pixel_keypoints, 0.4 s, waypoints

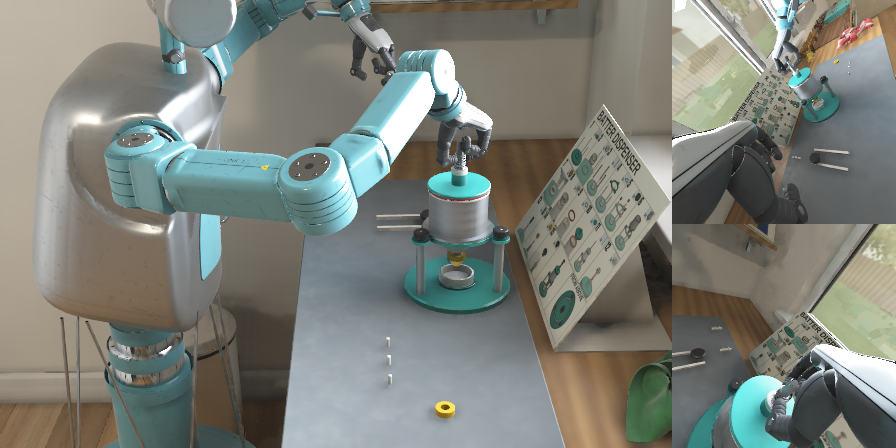R 209 -98 1571, -5 82 57, 88 -24 41, 7, tips 18 30 106, 18 59 108, 7 44 66. L 77 -279 1884, 3 89 45, -74 -28 61, 25, tips 17 -19 107, 16 -74 108, 6 -44 74. Base. Camera 865, -3 -89 -45

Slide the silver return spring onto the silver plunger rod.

R633316500616414499631408501t500498500i500502500m500500501 L536202500528288501547294499t500500500i500500500m500500500 B500500500
